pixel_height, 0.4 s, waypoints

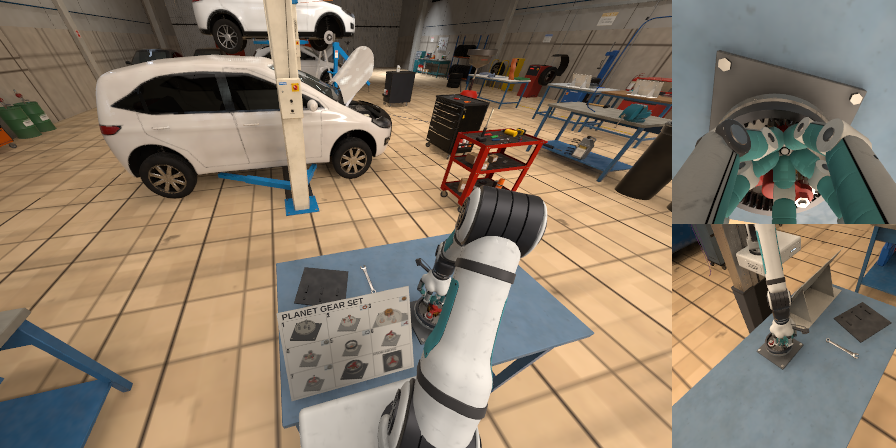R 370 791 511, 0 100 0, 90 -1 -44, 10, tips 0 -13 146, 13 -5 146, 6 12 147, -7 10 145, -11 -4 145. Base. Camera 883, 0 63 78, 100 0 0

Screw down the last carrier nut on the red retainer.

R428297090500597500490t500503498i497502498m498497498r503495497l503499499 B500500500
